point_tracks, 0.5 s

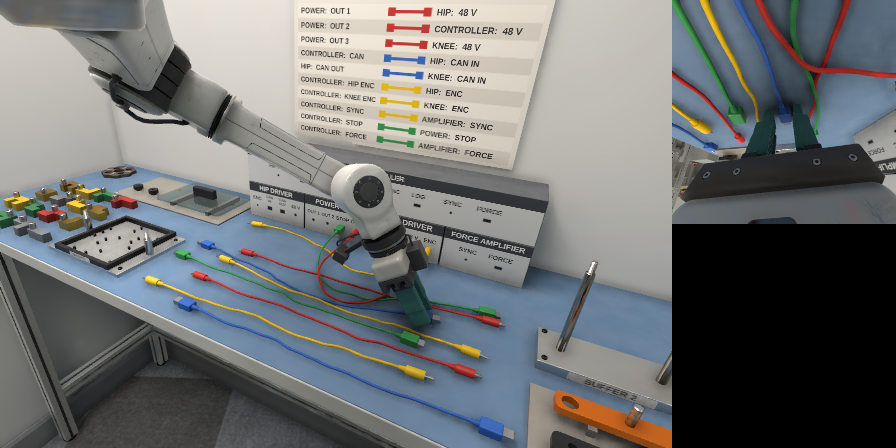R 137 141 614, 45 86 26, 27 -40 87, 27. Base. Camera 407, 4 -90 -44
0: (388.9, 247.9, 0.582)
1: (418.1, 318.8, 0.593)
2: (420.2, 301.4, 0.634)
base: (0.000, 0.000, 0.000)

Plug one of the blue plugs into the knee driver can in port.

0: (389.2, 248.3, 0.583)
1: (418.9, 314.0, 0.605)
2: (419.9, 306.6, 0.623)
